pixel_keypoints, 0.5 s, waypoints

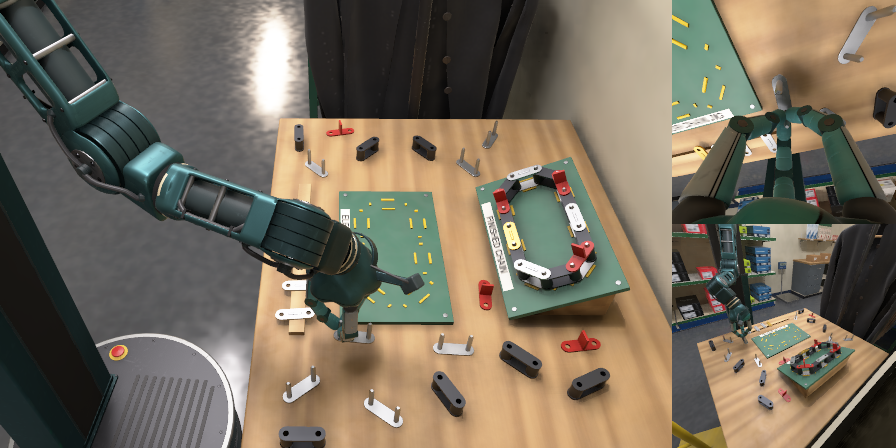R 9 141 844, -1 71 71, -73 48 -49, 0, tips 0 -5 152, 9 5 152, -8 5 152. Base. Camera 752, 1 -71 -70

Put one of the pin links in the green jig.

R533418666537495651525509647t501515491i476487483m522491485
